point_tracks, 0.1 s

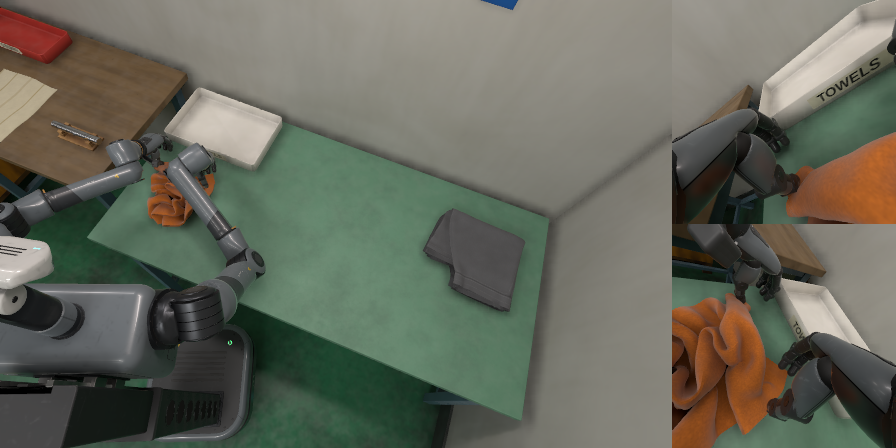R -457 -162 1278, -4 57 82, -24 -80 55, 46, tips 17 15 124, 26 78 124, 6 78 125, -15 78 121. L -629 -253 1341, -5 31 95, -21 92 -32, 44, tips 17 -16 124, 26 -77 124, 6 -77 125, -15 -77 121. Base. Camera 1162, 8 -44 -90
0: (195.0, 151.4, 1.179)
1: (204.7, 183.5, 1.260)
2: (203.8, 169.7, 1.296)
3: (0.017, 0.015, 0.124)
4: (0.026, 0.078, 0.124)
5: (0.006, 0.078, 0.125)
6: (-0.015, 0.078, 0.121)
10: (149.4, 136.6, 1.227)
11: (160.3, 161.8, 1.331)
12: (166.6, 146.6, 1.351)
13: (0.017, -0.016, 0.124)
14: (0.026, -0.077, 0.124)
15: (0.006, -0.077, 0.125)
16: (-0.015, -0.077, 0.121)
base: (0.000, 0.000, 0.000)

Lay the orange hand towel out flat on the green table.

0: (195.0, 153.4, 1.190)
1: (205.3, 185.4, 1.269)
2: (203.9, 171.8, 1.305)
3: (0.017, 0.016, 0.124)
5: (0.006, 0.078, 0.124)
10: (149.8, 137.4, 1.230)
11: (160.5, 162.6, 1.334)
12: (166.9, 147.1, 1.355)
13: (0.017, -0.015, 0.124)
14: (0.027, -0.078, 0.124)
16: (-0.016, -0.078, 0.121)
